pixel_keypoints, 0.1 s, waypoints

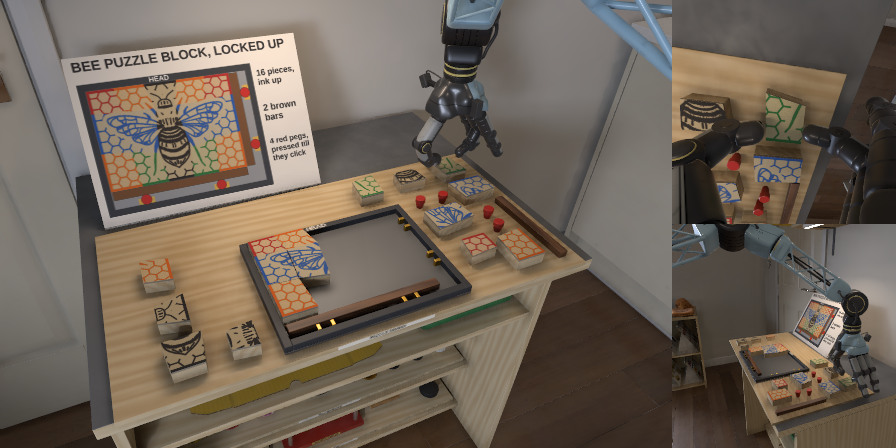R 231 -136 1058, 2 77 63, 87 -32 37, 40, tips 0 -33 159, 30 99 175, 0 30 161, -30 108 171. Camera 591, 1 -79 -62

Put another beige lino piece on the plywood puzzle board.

R601320454580410455609396460t500495502i500519487m500506502r500506496
